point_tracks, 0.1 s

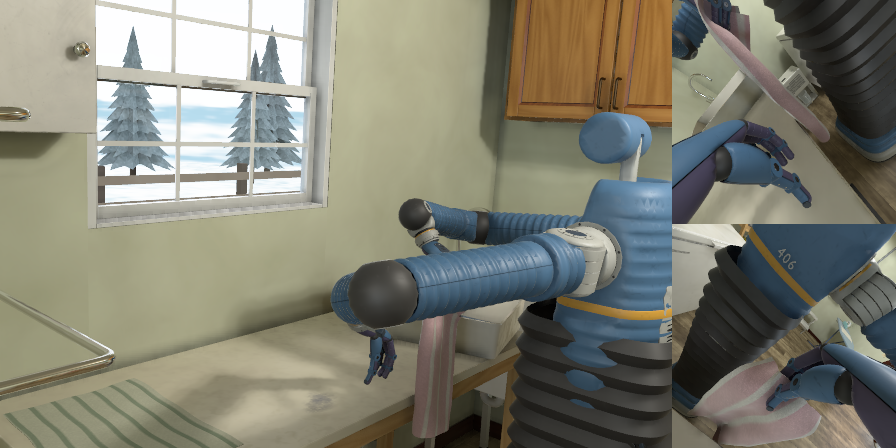R 281 196 1676, -5 99 14, 74 13 -66, 0, tips 15 36 143, 24 50 143, 6 51 143, -11 43 138. L 99 382 1632, -5 99 16, -67 8 -74, 46, tips 15 -11 144, 23 -72 142, 6 -72 142, -11 -72 138. Camera 703, 5 -99 -16
0: (446.7, 253.3, 1.659)
1: (440.0, 297.9, 1.682)
2: (446.6, 299.6, 1.669)
3: (0.015, 0.036, 0.143)
4: (0.024, 0.050, 0.143)
5: (0.006, 0.051, 0.143)
6: (-0.011, 0.043, 0.138)
10: (377.3, 328.6, 1.613)
11: (366.0, 377.6, 1.608)
12: (382.3, 371.0, 1.657)
13: (0.015, -0.011, 0.144)
14: (0.023, -0.072, 0.142)
15: (0.006, -0.072, 0.142)
16: (-0.011, -0.072, 0.138)

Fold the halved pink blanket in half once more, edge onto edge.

0: (440.8, 250.3, 1.681)
1: (435.0, 294.7, 1.703)
2: (441.4, 296.1, 1.689)
3: (0.016, 0.046, 0.142)
4: (0.022, 0.043, 0.141)
5: (0.006, 0.046, 0.141)
10: (377.3, 328.6, 1.613)
11: (366.0, 377.6, 1.608)
12: (382.2, 371.0, 1.656)
